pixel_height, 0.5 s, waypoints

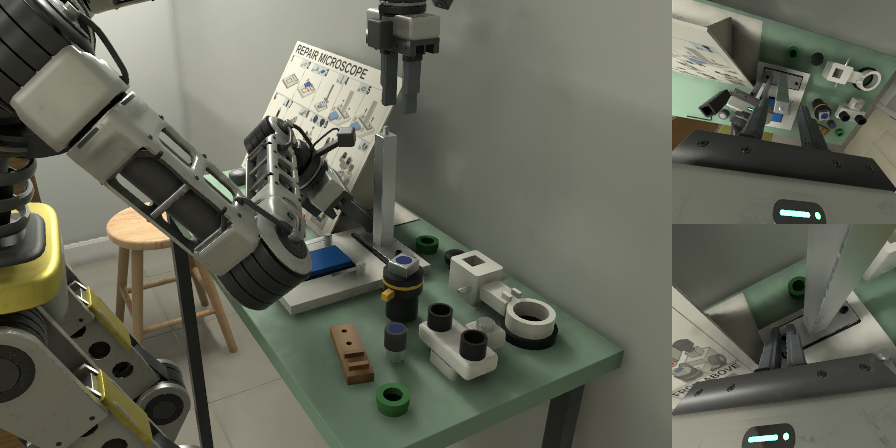R 47 439 894, 70 70 15, 22 -2 -98, 9. L 87 234 864, 0 100 0, 48 0 -88, 40. Base. Camera 484, 0 44 90, 100 1 0

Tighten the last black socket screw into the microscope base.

R366221044500460500504 L398100251500500500500 B500500500
